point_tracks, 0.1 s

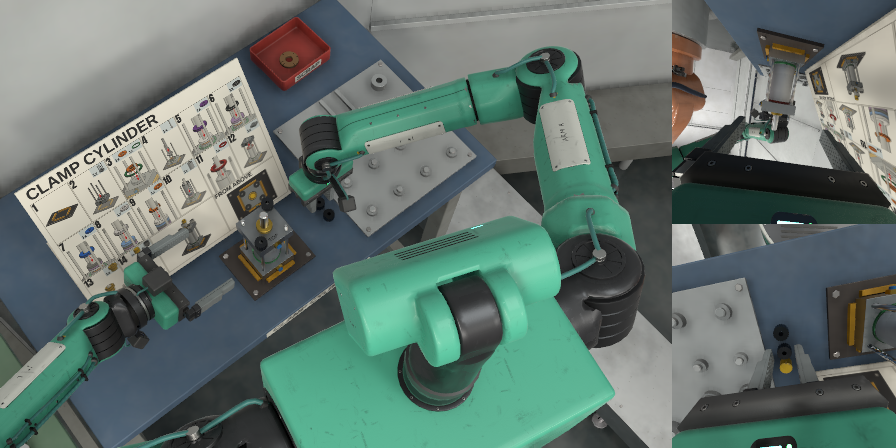R -30 -46 1580, -4 42 91, -78 56 -29, 31. L -217 61 1397, 72 -50 49, -67 -68 29, 110. Base. Camera 1436, 4 -42 -91
0: (320.3, 167.6, 1.471)
1: (329.4, 191.0, 1.588)
2: (308.0, 206.1, 1.573)
10: (142.9, 299.2, 1.338)
11: (178.7, 232.9, 1.416)
12: (228.1, 287.4, 1.378)
base: (0.000, 0.000, 0.000)

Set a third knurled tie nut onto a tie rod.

0: (320.0, 168.7, 1.477)
1: (329.1, 191.9, 1.593)
2: (307.7, 207.0, 1.578)
10: (142.8, 299.3, 1.338)
11: (178.7, 233.0, 1.416)
12: (228.0, 287.4, 1.378)
